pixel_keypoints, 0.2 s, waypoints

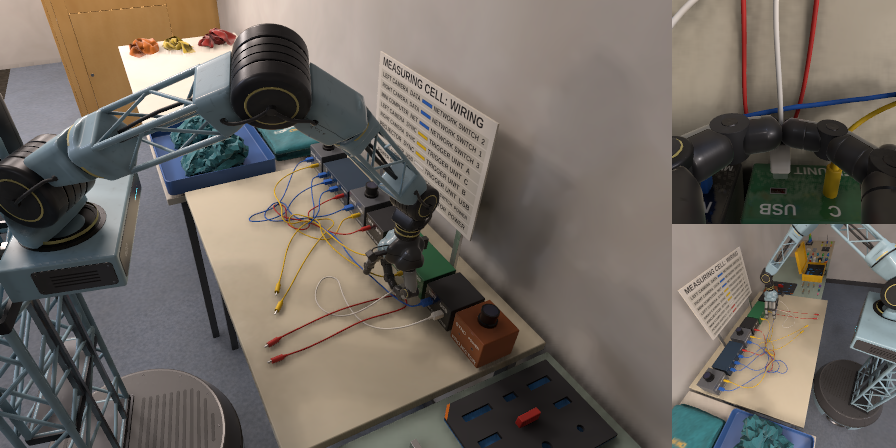R 149 166 1199, -8 81 58, -41 -56 72, 0, tips 0 -13 158, 30 95 176, 0 7 160, -30 95 176. Base. Camera 909, 1 -79 -62

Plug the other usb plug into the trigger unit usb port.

R566541500560600500556592500t500507496i500500500m500489493r500501500 B500500500
